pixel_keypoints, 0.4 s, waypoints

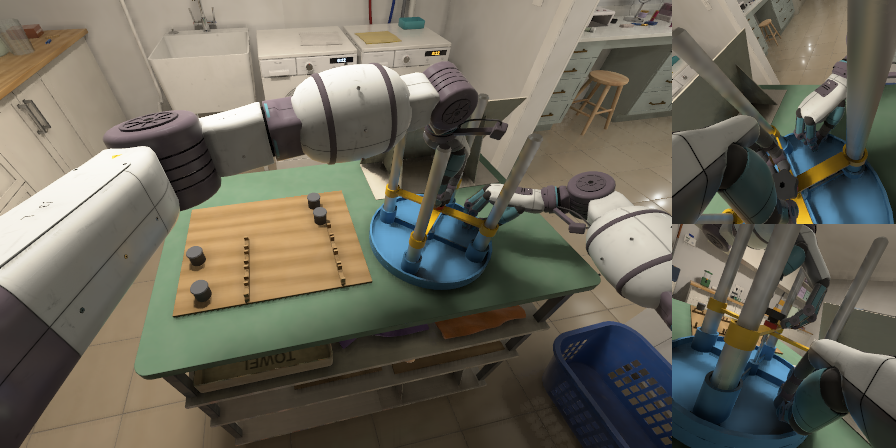R 359 0 810, -46 57 68, -76 -65 2, 0, tips 20 55 151, 30 65 155, 6 61 152. L 245 -68 706, -7 85 53, -53 41 -74, 38, tips 20 -27 153, 30 -86 154, 5 -85 154. Base. Head 6 46. Camera 618, 0 -70 -72

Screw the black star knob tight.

R670459506635504506629497506t506531484i499475488m500492496 L630384487597455521612455482t502485497i500509498m500503500 B500500500
